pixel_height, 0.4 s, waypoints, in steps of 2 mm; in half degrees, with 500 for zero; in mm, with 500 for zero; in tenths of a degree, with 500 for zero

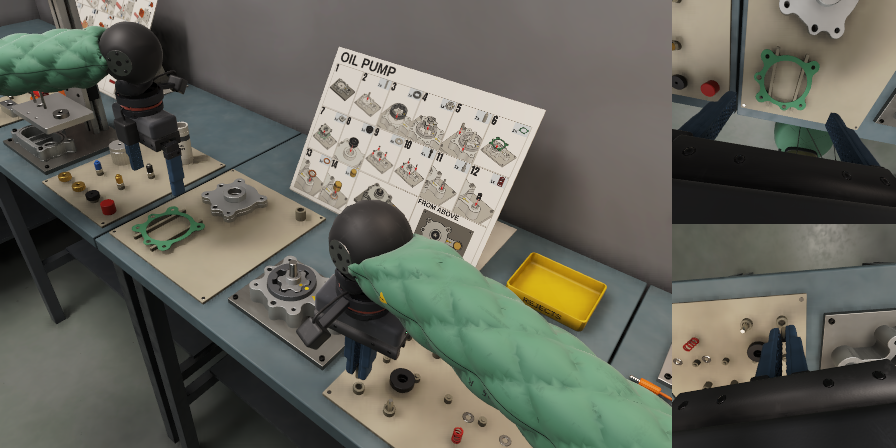R 45 550 418, 0 100 1, -86 -1 51, 7. L -294 480 753, -1 100 0, 77 0 -64, 108. Base. Camera 1388, 2 61 79, 100 -3 0

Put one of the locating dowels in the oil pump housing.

R327322435500500500494 L155173454
